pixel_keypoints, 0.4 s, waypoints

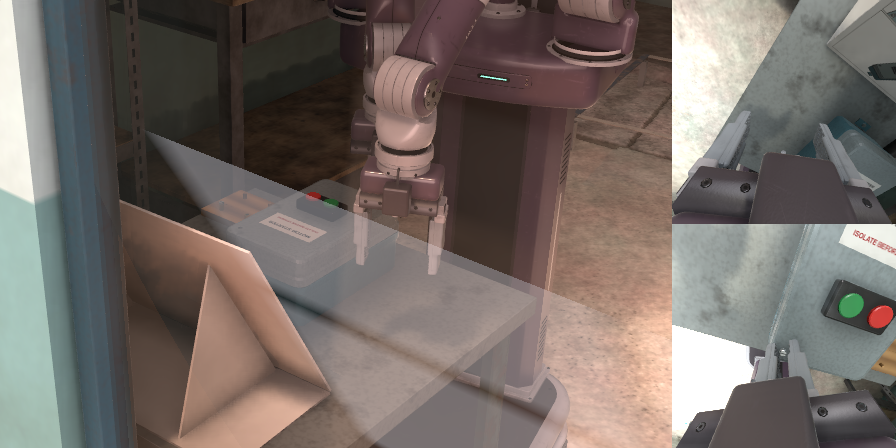R 69 -40 1609, -2 88 47, -99 -9 12, 15. L 77 40 1395, -2 89 46, -97 -13 19, 80. Base. Camera 827, 2 -89 -46

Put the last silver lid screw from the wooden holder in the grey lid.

R520305509530420511503421506 L566416500522539500600555500 B500500500
